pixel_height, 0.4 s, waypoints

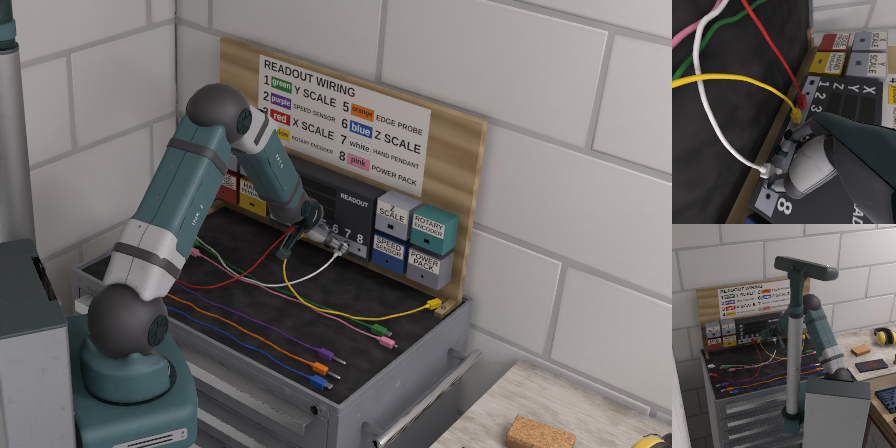R 69 1044 1825, 73 65 20, -37 13 92, 5, tips 15 21 125, 22 42 117, 5 40 64. Base. Camera 1118, 3 48 88, 100 -6 0

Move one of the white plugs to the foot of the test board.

R335244073500500500495t501505500i498497498m500500501 B500500500
